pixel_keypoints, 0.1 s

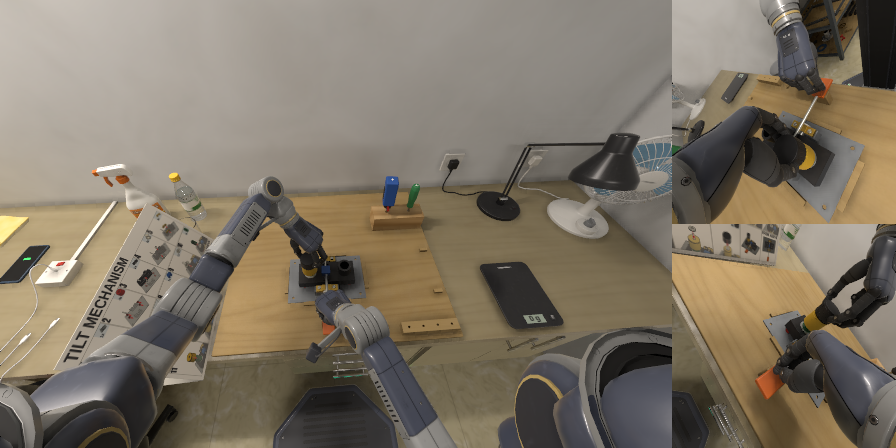R -23 263 668, -2 64 77, -56 -65 52, 0, tips 15 53 120, 23 50 124, 5 44 121, -10 43 56, -22 42 51. L -82 104 719, 0 65 76, -88 -36 30, 38, tips 16 -20 124, 23 -73 125, 6 -73 125, -10 -40 58, -21 -40 52. Base. Head -4 50. Camera 759, 0 -64 -77

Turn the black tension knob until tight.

R490616503494646499488634506t501501500i499498499m500502501r500499501l500500500 L468514500465546498477555501t502471492i498515496m500513496r499499499l500500500 B500500500
